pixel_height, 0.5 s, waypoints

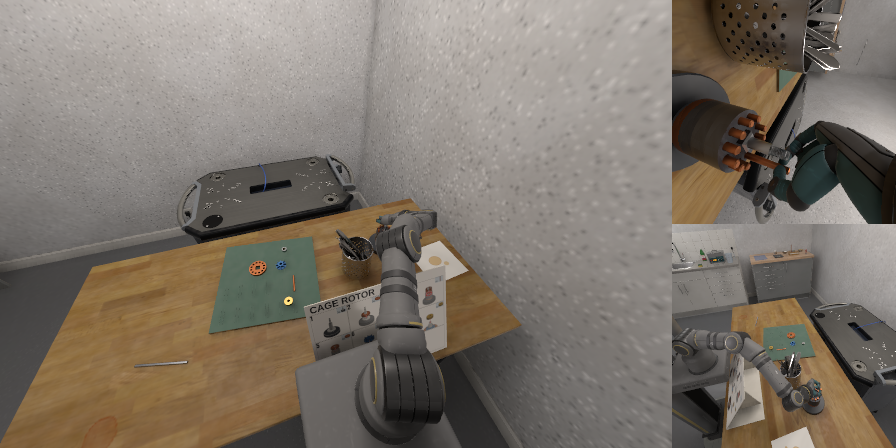R 207 675 701, -2 63 78, -100 0 -3, 0, tips 15 31 91, 16 47 92, 5 37 53. Base. Camera 817, 0 71 71, 100 0 0

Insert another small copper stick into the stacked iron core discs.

R383220132501500501500t501506497i501494497m500500500
